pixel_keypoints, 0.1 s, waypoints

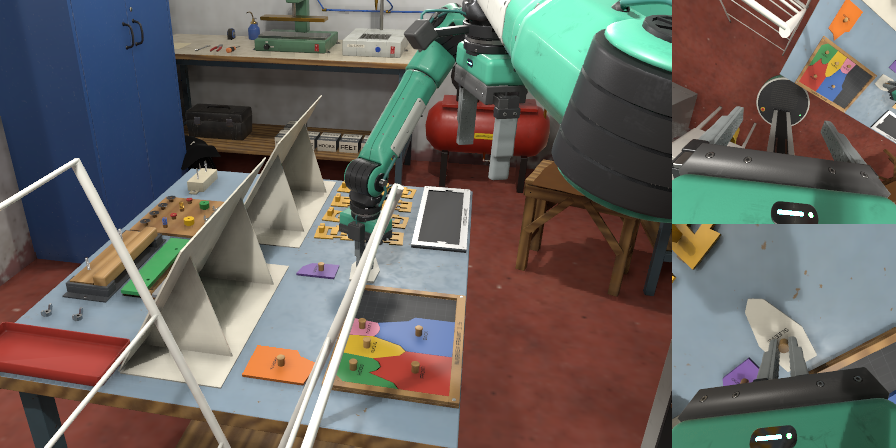R 65 89 1415, 1 90 44, 79 27 -55, 13. L 176 -89 763, 0 89 45, -13 -45 89, 110. Base. Camera 735, 0 -89 -45

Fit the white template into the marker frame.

R528476495525546493532550498 L653240500626364500662419500 B500500500
